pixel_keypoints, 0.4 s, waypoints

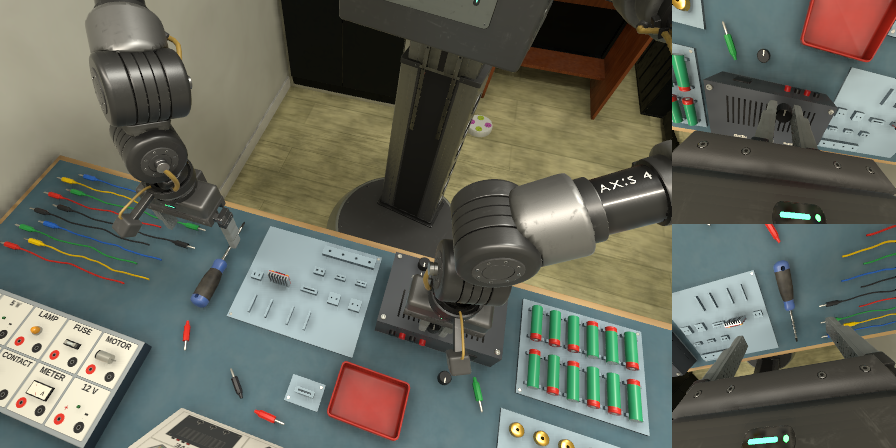R -227 11 653, 2 52 85, -95 -26 18, 110. L 157 163 617, 2 52 85, -95 -27 18, 21. Base. Camera 719, -2 -53 -85

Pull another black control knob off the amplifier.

R340444500 L600662485578690484591696490 B500500500
